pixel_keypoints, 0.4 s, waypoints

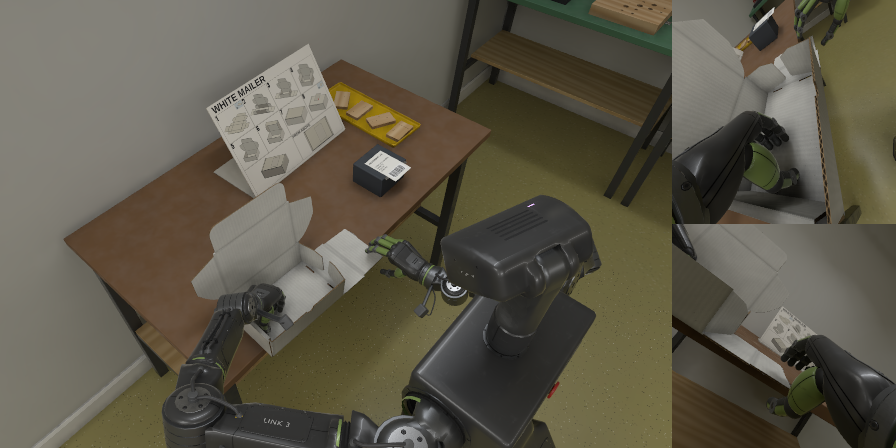R 110 98 1382, -60 6 80, -51 -80 -32, 60, tips 15 9 124, 21 85 125, 4 85 125, -12 85 121, -27 83 111. L -154 228 1265, 0 65 76, -33 72 -61, 45, tips 15 -17 124, 21 -76 125, 4 -77 125, -13 -77 121, -27 -79 109. Base. Camera 1984, 0 -65 -76

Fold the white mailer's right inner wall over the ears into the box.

R564543506541563507525525505t500500500i500500500m500500500r500500500l499504498 L431602506433655509441630502t498495500i499500500m500500500r500501500l500500500 B500500500
